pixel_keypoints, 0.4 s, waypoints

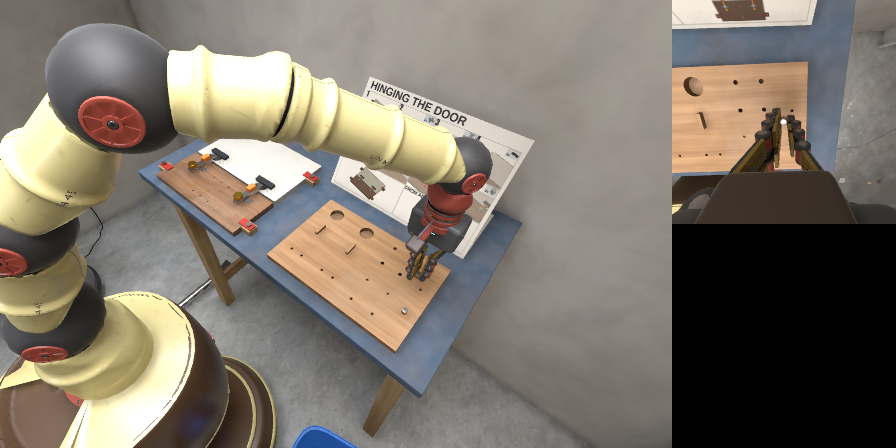R 174 97 687, -2 65 76, 78 49 -40, 8. Base. Camera 642, 2 -65 -76

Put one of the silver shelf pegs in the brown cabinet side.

R520456580513510567520517573 B500500500
